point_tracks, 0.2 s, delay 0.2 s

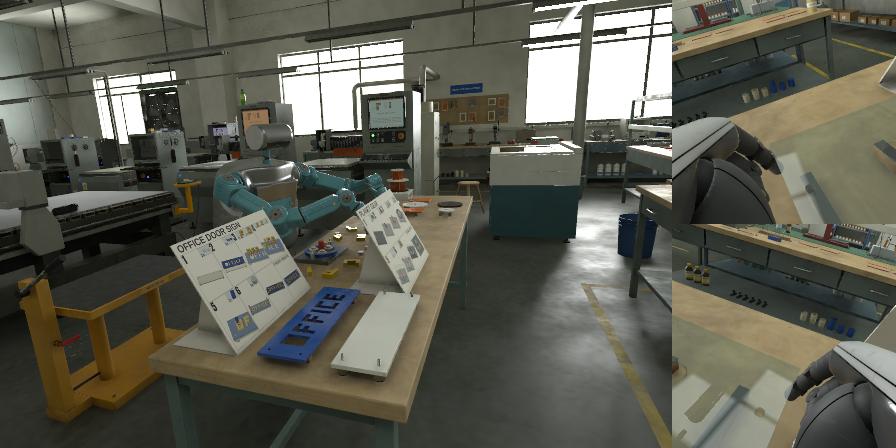R 180 34 1743, 22 75 62, 93 3 -37, 54, tips 13 0 124, 14 94 126, 6 44 70. L 254 -18 1927, -11 97 -22, -94 -3 35, 59, tips 14 4 124, 15 -96 125, 6 -44 74. Base. Camera 518, -6 -97 -23
0: (372.9, 209.0, 1.669)
1: (369.1, 230.6, 1.757)
2: (386.0, 231.3, 1.730)
3: (0.013, 0.000, 0.124)
4: (0.014, 0.094, 0.126)
5: (0.006, 0.044, 0.070)
10: (391.4, 194.6, 1.953)
11: (381.1, 218.9, 1.941)
12: (397.7, 219.4, 1.913)
13: (0.014, 0.004, 0.124)
14: (0.015, -0.096, 0.125)
15: (0.006, -0.044, 0.074)
base: (0.000, 0.000, 0.000)

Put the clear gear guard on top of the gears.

0: (360.6, 206.2, 1.637)
1: (357.1, 228.1, 1.727)
2: (374.6, 228.9, 1.699)
3: (0.015, -0.001, 0.124)
4: (0.015, 0.095, 0.125)
5: (0.006, 0.044, 0.071)
10: (381.5, 192.0, 1.917)
11: (370.6, 216.7, 1.905)
12: (387.5, 217.2, 1.876)
13: (0.020, 0.004, 0.124)
14: (0.017, -0.098, 0.125)
